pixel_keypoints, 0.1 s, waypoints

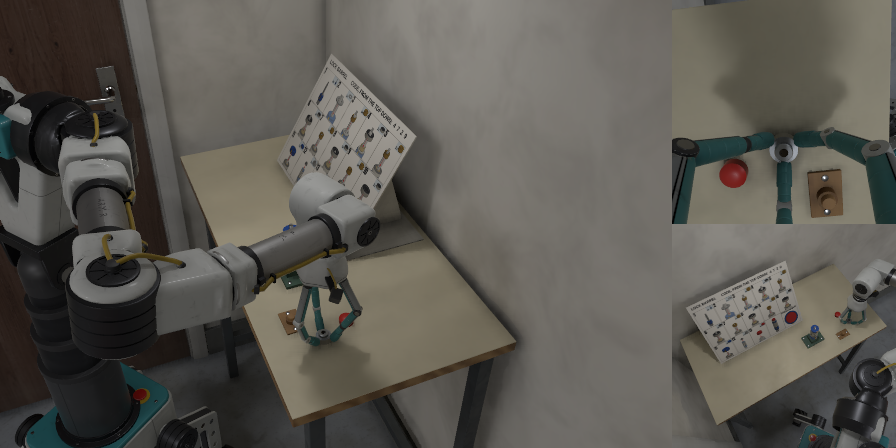R -22 198 1152, 0 79 61, -97 -14 19, 22, tips 0 -17 199, 15 9 199, -15 9 200. Base. Camera 875, 0 -79 -61

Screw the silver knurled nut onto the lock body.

R486590499494664501479660499t500511497i488492495m515491494 B500500500
